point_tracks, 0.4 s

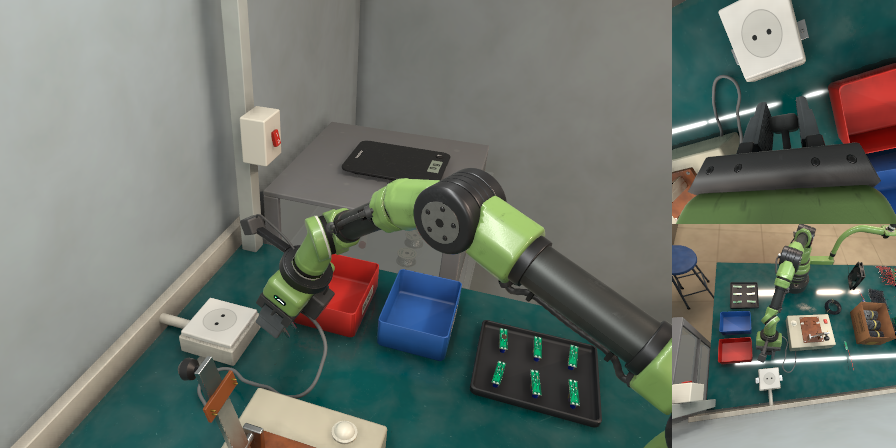R -82 129 774, -40 65 65, 47 -46 75, 31. Camera 602, 2 -85 -53
0: (308.3, 263.2, 0.696)
1: (267.3, 325.1, 0.755)
2: (287.0, 304.2, 0.793)

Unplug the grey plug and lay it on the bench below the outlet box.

0: (304.6, 270.7, 0.705)
1: (281.7, 331.3, 0.774)
2: (290.0, 323.2, 0.788)
